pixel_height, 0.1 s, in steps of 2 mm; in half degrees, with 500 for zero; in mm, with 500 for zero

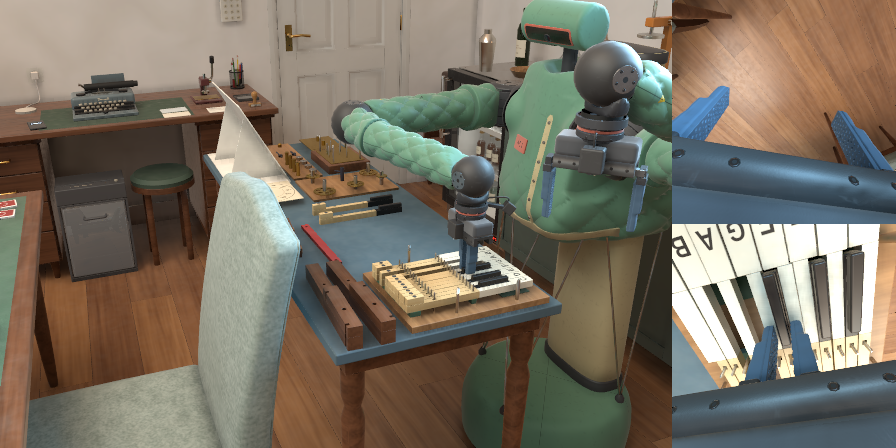R 276 678 1338, 0 100 0, 35 0 -94, 16. L 368 392 935, 0 100 0, 87 0 -49, 110. Camera 1557, -1 39 92, 100 2 0

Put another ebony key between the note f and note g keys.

R466264441500500500509 L587214583
